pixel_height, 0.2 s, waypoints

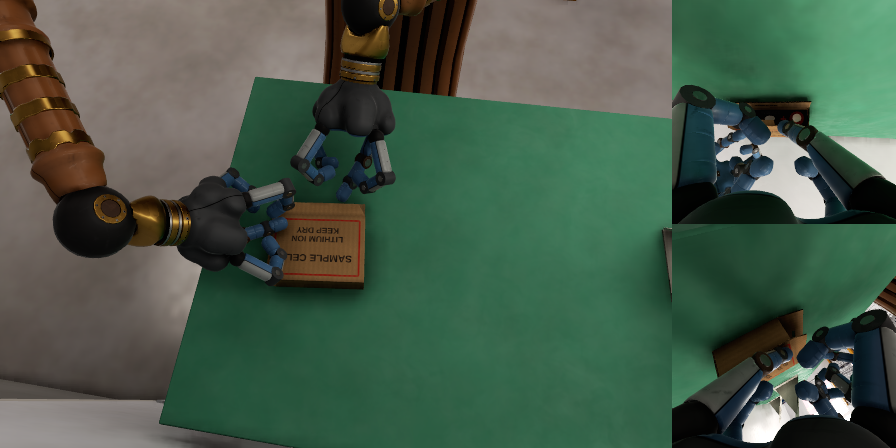R -116 654 267, 60 75 28, 68 -66 32, 11, tips 0 5 176, 34 0 133, 0 35 132, -34 0 132. L -12 653 325, -16 73 -67, 77 52 38, 14, tips 0 0 178, 35 0 132, 0 -34 132, -34 0 132. Base. Camera 708, -3 93 38, 100 3 0

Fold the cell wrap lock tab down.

R279224047500500501523t500476511i500500500m500500500r500500501 L342194060499499500499t500499500i500500500m500500500r500500500 B500500500
